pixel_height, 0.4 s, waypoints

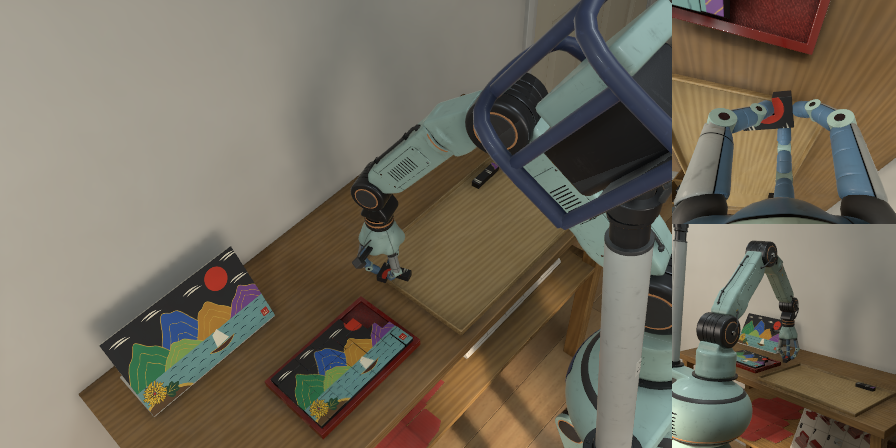R -44 1152 936, 0 100 0, -46 0 89, 26, tips 0 -21 147, 17 10 146, -19 12 147. Base. Camera 1221, -10 73 68, 99 13 0

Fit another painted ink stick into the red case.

R357293066500534501485t500503499i498498499m503498499 B500500500
